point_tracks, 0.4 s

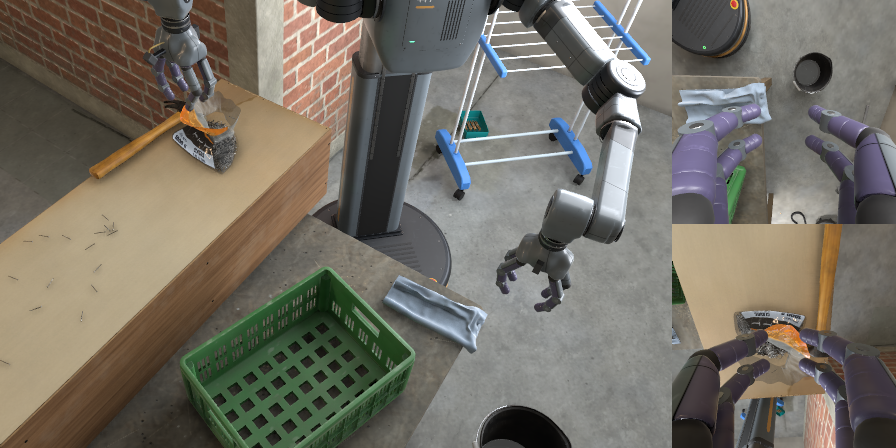R -344 -298 1469, -6 65 76, -81 -47 34, 39, tips 22 -29 176, 22 29 176, -22 29 176, -22 -29 176. L 428 149 1436, -7 65 76, 84 45 -30, 59, tips 22 39 176, 22 -39 176, -22 -40 176, -22 40 176. Camera 1354, 7 -65 -76
0: (178.9, 48.9, 1.379)
1: (194.9, 98.8, 1.459)
2: (176.1, 88.4, 1.479)
3: (0.022, -0.029, 0.176)
4: (0.022, 0.029, 0.176)
5: (-0.022, 0.029, 0.176)
6: (-0.022, -0.029, 0.176)
10: (542.2, 257.1, 1.345)
11: (541.9, 298.0, 1.424)
12: (509.0, 281.0, 1.448)
13: (0.022, 0.039, 0.176)
14: (0.022, -0.039, 0.176)
15: (-0.022, -0.040, 0.176)
16: (-0.022, 0.040, 0.176)

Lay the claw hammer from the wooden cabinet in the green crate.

0: (164.8, 41.8, 1.403)
1: (181.4, 90.9, 1.485)
2: (162.0, 81.1, 1.503)
5: (-0.022, 0.030, 0.176)
6: (-0.022, -0.030, 0.176)
10: (542.3, 257.1, 1.345)
11: (542.0, 298.0, 1.424)
12: (509.0, 281.0, 1.448)
14: (0.022, -0.040, 0.176)
15: (-0.022, -0.039, 0.176)
